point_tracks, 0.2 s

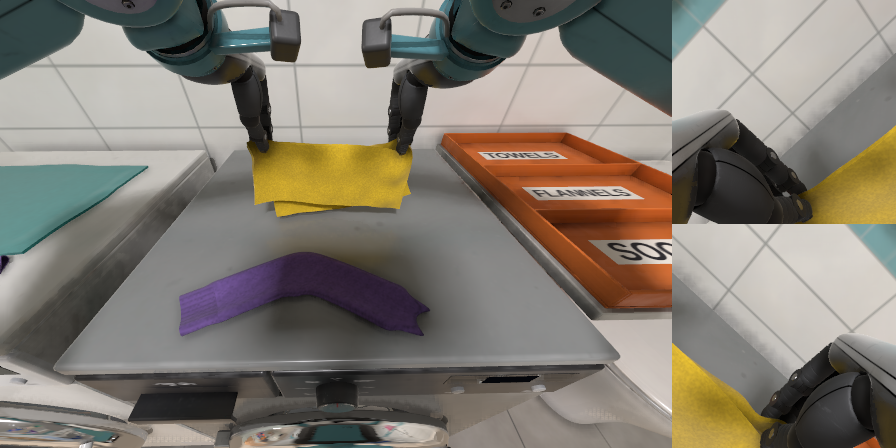R 92 -124 328, -1 57 82, -2 -82 57, 2, tips 12 35 125, 22 50 125, 5 53 128. L -106 -124 321, -1 57 82, 3 82 -57, 0, tips 18 -36 125, 22 -50 126, 3 -46 124. Base. Head 0 40. Camera 260, 0 -76 -65
0: (425.5, 35.2, 0.230)
1: (399.3, 143.0, 0.322)
2: (396.5, 134.1, 0.334)
3: (0.012, 0.035, 0.125)
4: (0.022, 0.050, 0.125)
5: (0.005, 0.053, 0.128)
10: (229.4, 29.6, 0.223)
11: (259.8, 140.8, 0.316)
12: (262.0, 132.4, 0.327)
13: (0.018, -0.036, 0.125)
14: (0.022, -0.050, 0.126)
15: (0.003, -0.046, 0.124)
base: (0.000, 0.000, 0.000)
head: (0.000, 0.701)

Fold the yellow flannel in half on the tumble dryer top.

0: (425.7, 35.5, 0.230)
1: (399.4, 142.9, 0.323)
2: (396.9, 134.7, 0.334)
3: (0.019, 0.072, 0.108)
4: (0.019, 0.030, 0.115)
5: (0.005, 0.037, 0.119)
10: (229.1, 29.5, 0.223)
11: (259.5, 140.9, 0.316)
12: (261.8, 132.4, 0.327)
13: (0.020, -0.072, 0.107)
14: (0.018, -0.026, 0.113)
15: (0.005, -0.038, 0.119)
head: (0.002, 0.701)
